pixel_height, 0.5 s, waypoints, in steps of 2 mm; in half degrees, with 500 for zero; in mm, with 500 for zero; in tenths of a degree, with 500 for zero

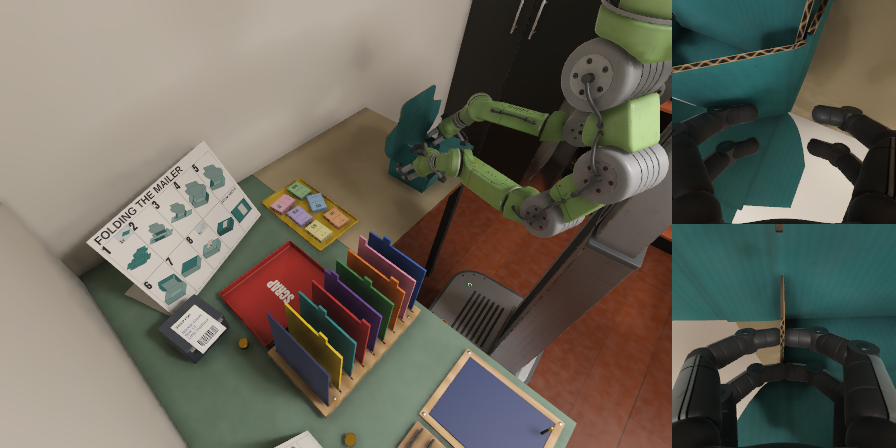R 375 845 1173, -42 81 42, -70 0 -71, 0, tips 19 -8 130, 18 6 130, -18 6 129, -18 -5 129. L 249 801 981, -42 56 72, -66 36 -66, 45, tips 18 31 131, 18 -30 130, -18 -31 131, -18 31 131. Base. Camera 1680, 0 76 65, 100 0 0

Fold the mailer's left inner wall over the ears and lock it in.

R430139415499500499500t500508496i502485489m500487492r500513491 L407167422487498538502t500501500i500498501m500500500r500500500 B500500500
